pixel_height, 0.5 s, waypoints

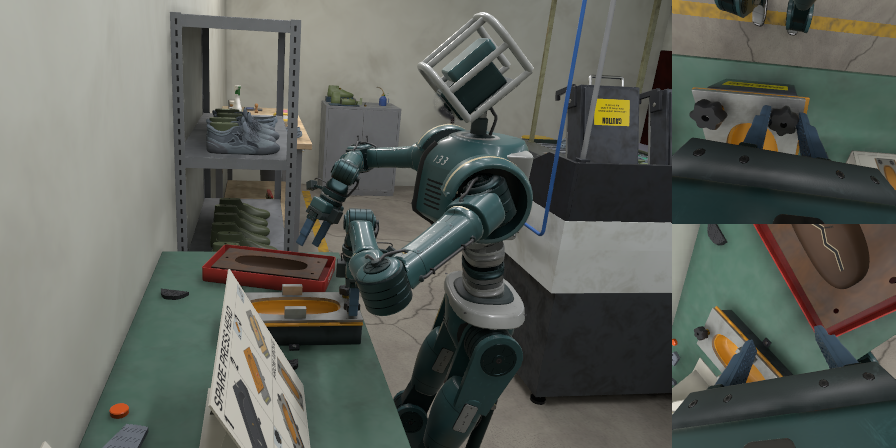R -42 532 1457, -41 90 -13, 44 32 84, 80. L 74 603 1223, 0 100 1, -1 1 -100, 36. Base. Camera 697, 2 31 95, 100 -6 0

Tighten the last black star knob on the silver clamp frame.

R308240165 L352305093499625502490 B500500500
